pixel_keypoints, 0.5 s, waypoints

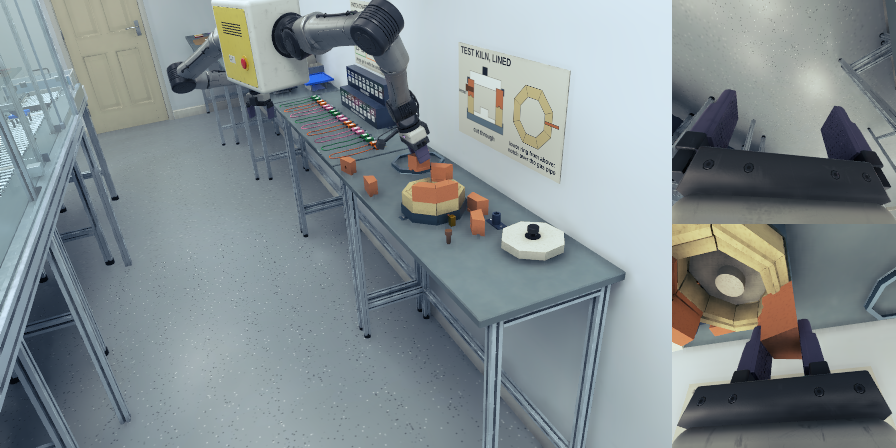R 261 -211 1640, 41 75 53, -32 -42 85, 31. L -337 -493 2414, 11 87 48, 88 14 -46, 94. Base. Camera 1636, -12 -87 -48

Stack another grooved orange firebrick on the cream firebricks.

R571364508587415511581408505 L420297500436337500415336500 B500500500
